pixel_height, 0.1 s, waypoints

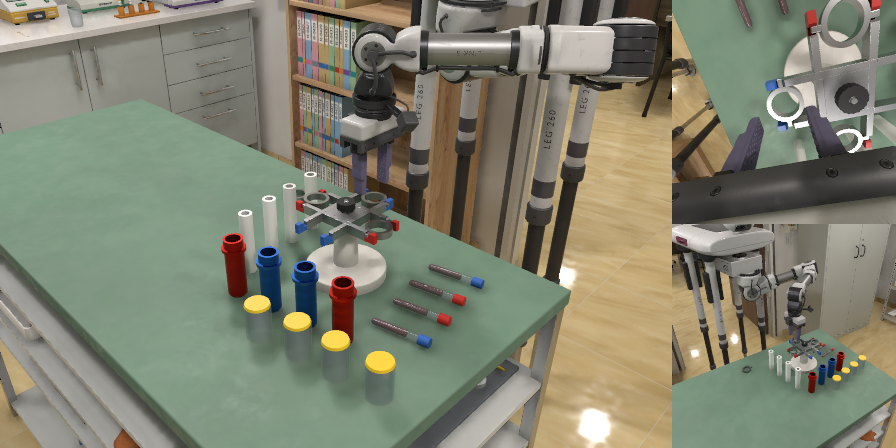R 59 461 950, 0 100 0, -68 0 -74, 50. Base. Camera 608, 0 50 87, 100 0 0

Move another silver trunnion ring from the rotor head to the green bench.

R373184142500501500500 B500501500
